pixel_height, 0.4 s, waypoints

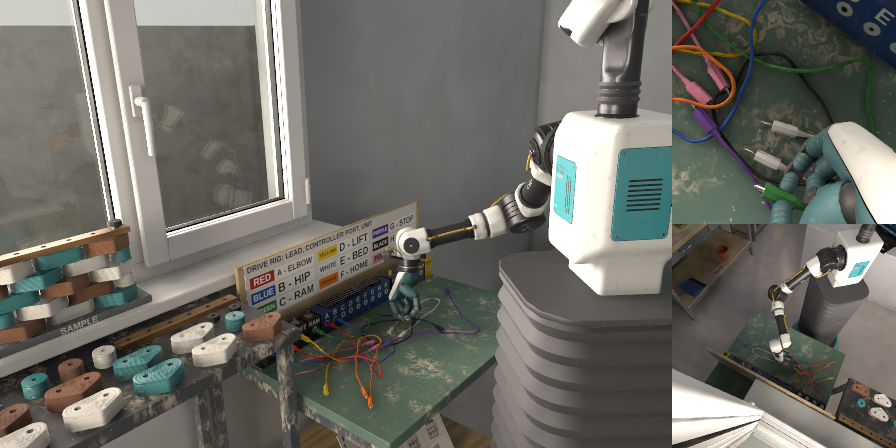R 187 734 1393, 39 73 -57, -62 66 43, 0, tips 18 35 106, 19 55 108, 7 45 63, -10 42 56, -22 41 51. Base. Camera 783, -1 30 95, 100 4 0

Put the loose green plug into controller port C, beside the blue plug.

R398320049513558492499t503522485i505478482m500500500r500500500l500500500 B500500500
